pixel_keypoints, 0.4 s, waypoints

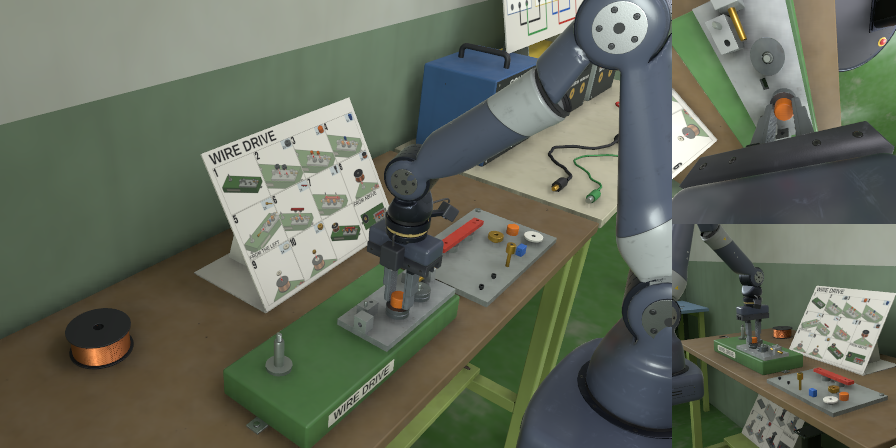R 103 118 1055, -4 87 50, 77 35 -53, 25. Base. Camera 719, 4 -87 -49

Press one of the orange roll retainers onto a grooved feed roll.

R569519504556608497566616510 B500500500
